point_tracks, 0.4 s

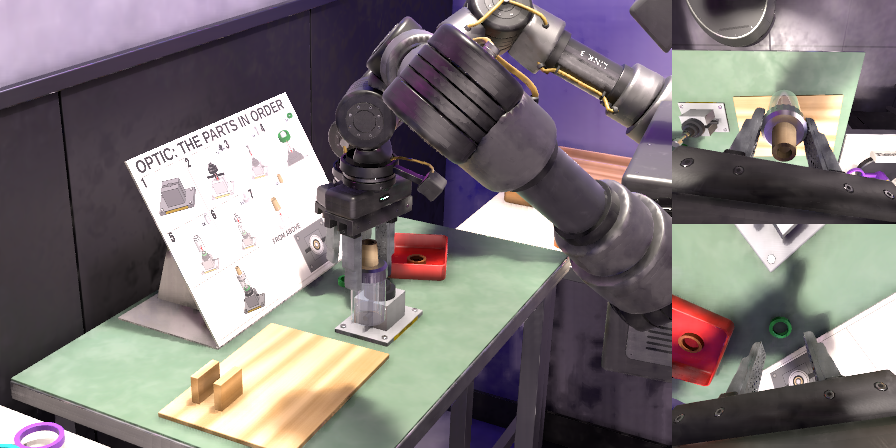R 19 43 1688, -7 87 49, -82 23 -53, 48. L 40 61 1296, 0 92 39, -68 29 -68, 46. Camera 755, 0 -92 -39
0: (352.6, 183.4, 1.629)
1: (363.2, 244.2, 1.706)
2: (329.4, 254.3, 1.669)
10: (368.2, 181.6, 1.250)
11: (349.7, 280.3, 1.274)
12: (384.5, 263.5, 1.318)

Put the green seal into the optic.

0: (352.8, 201.5, 1.645)
1: (363.2, 260.9, 1.721)
2: (329.7, 271.2, 1.685)
10: (368.4, 181.3, 1.249)
11: (352.4, 278.8, 1.277)
12: (382.2, 264.4, 1.315)
